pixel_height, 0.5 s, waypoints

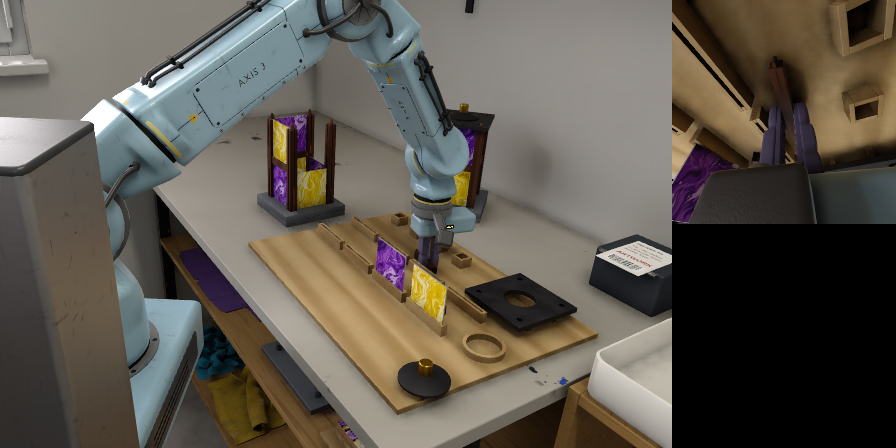R 174 477 900, 1 100 0, 95 -1 30, 9. Base. Camera 504, 1 42 91, 100 -3 0

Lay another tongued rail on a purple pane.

R384168156504488501491 B500500500
